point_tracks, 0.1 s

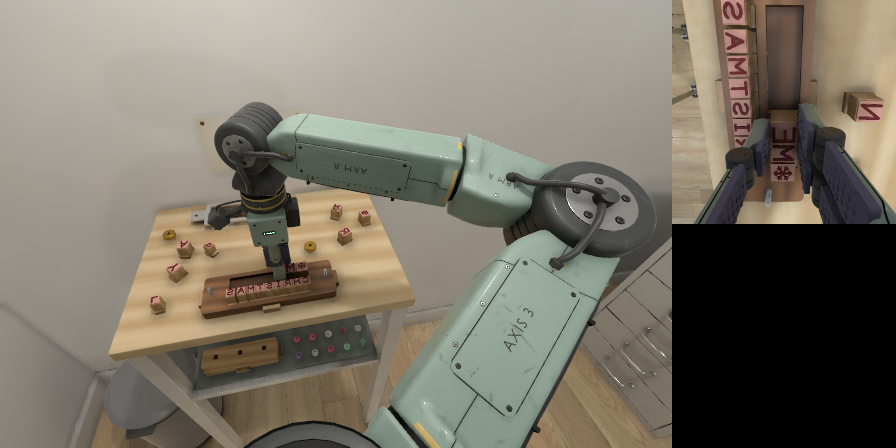R -104 73 541, 0 73 68, -20 -67 71, 21. Base. Camera 475, 0 -73 -68
0: (267.0, 213.2, 0.459)
1: (278.1, 272.5, 0.526)
2: (276.5, 254.9, 0.556)
base: (0.000, 0.000, 0.000)

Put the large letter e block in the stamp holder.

0: (266.9, 213.2, 0.459)
1: (278.3, 276.0, 0.521)
2: (276.2, 251.8, 0.561)
